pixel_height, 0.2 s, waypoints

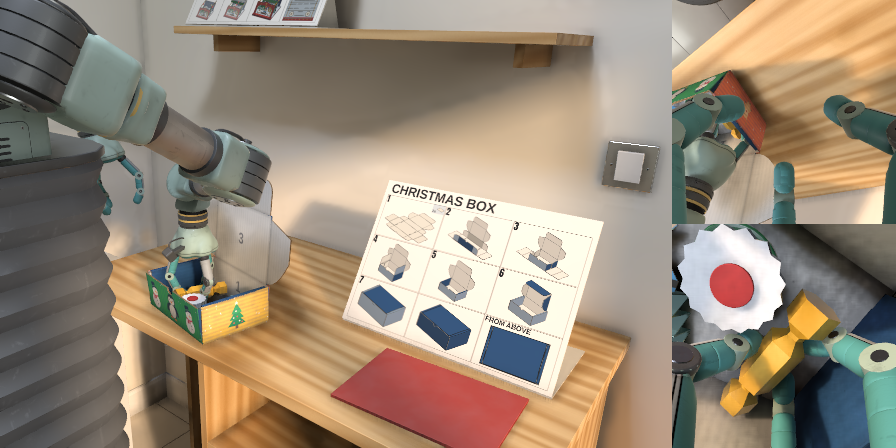R -280 517 1108, 0 100 0, -67 0 74, 31, tips 0 -26 146, 20 11 145, -20 11 145. L -461 349 1185, 24 97 -3, -73 20 65, 66, tips 0 41 147, 36 -20 147, -35 -20 147. Base. Camera 540, 1 31 95, 100 -3 0

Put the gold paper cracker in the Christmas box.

R196291021500500500485t500504499i499498499m501498500 L116202191501500500499t500500500i500500500m500500500 B500500500
